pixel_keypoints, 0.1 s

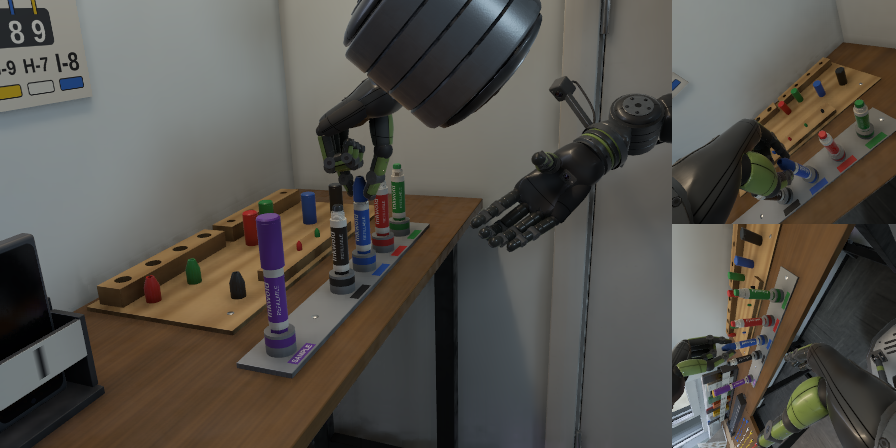R 213 -37 768, -68 19 -71, -44 67 60, 96, tips 15 -12 123, 21 106 124, 4 106 125, -13 107 122, -28 104 102. L 32 -45 765, 8 94 33, 85 12 -52, 3, tips 11 -35 124, 17 -63 125, 7 -45 70, -10 -41 62, -21 -40 56. Camera 1045, -6 -95 -30

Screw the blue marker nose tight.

R712433500t500500500 L519296500531444501519443498t502490497i501510497m500500500r500500500l500500500
